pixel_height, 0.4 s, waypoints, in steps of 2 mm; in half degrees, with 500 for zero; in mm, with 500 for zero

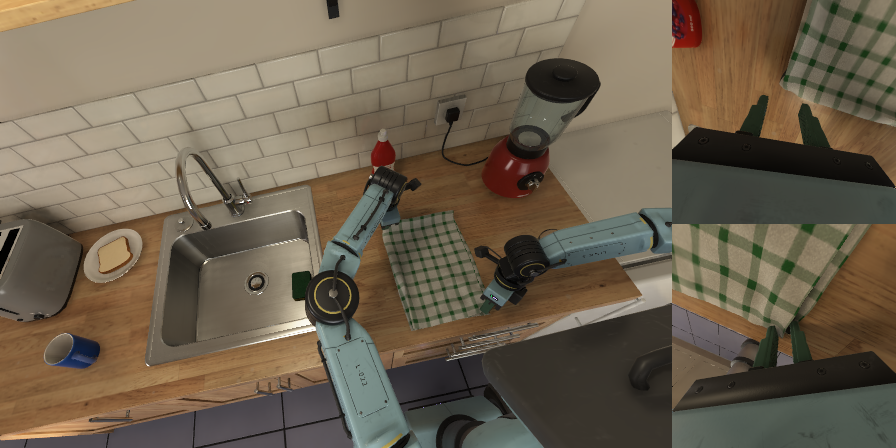R 288 844 242, -15 97 -20, 69 25 68, 18. L 36 776 487, -5 98 19, 21 19 -96, 44. Camera 1773, -11 85 52, 99 13 0

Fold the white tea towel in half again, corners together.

R488303470500500499508 L381217498
